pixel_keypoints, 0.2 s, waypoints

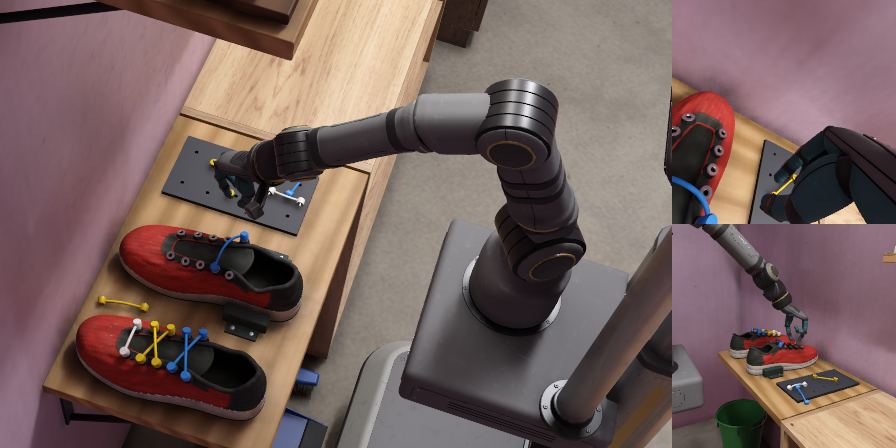R -151 -41 1666, -8 56 82, -75 -58 32, 7, tips 13 26 104, 13 53 105, 6 37 62. Base. Camera 1515, 11 -54 -84

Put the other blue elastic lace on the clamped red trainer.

R415340528421421527404406527t500500500i500501500m500499500 B500500500
